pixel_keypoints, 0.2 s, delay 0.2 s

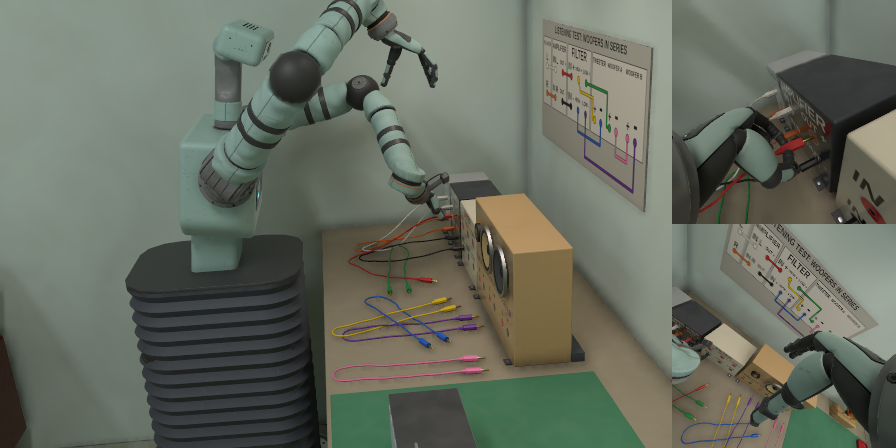R 151 -298 1591, 3 90 43, 100 -1 -5, 81, tips 13 -10 103, 18 89 104, 3 90 105. L 279 -13 1966, 57 77 28, 3 33 -94, 3, tips 15 -27 90, 15 -47 91, 5 -38 52. Base. Camera 1562, -9 -94 -33

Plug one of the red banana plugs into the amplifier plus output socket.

R571200500547288500594286500 L582438499609492502607490498t501494497i502505497m500501500 B500500500
